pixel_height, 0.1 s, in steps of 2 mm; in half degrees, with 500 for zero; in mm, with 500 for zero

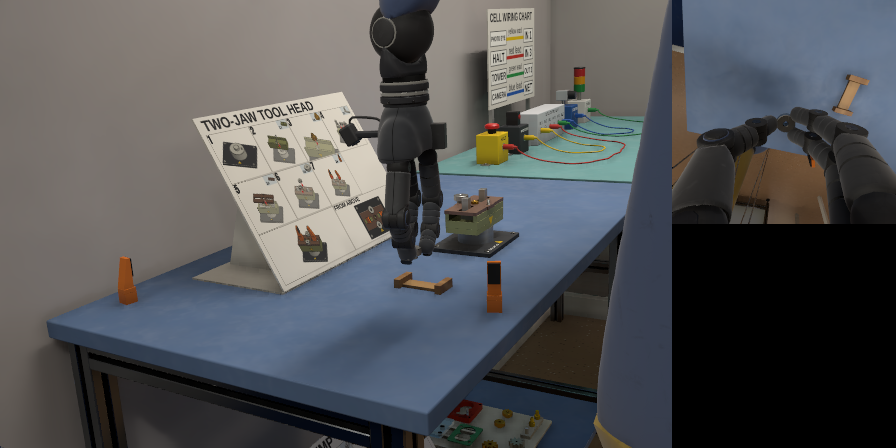R 79 263 913, 0 100 0, 38 0 92, 14, tips 0 -20 176, 15 18 178, -15 16 177. Camera 1233, -2 25 97, 100 7 0

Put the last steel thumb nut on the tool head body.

R412228491500504500486t500507498i500494498m500495498
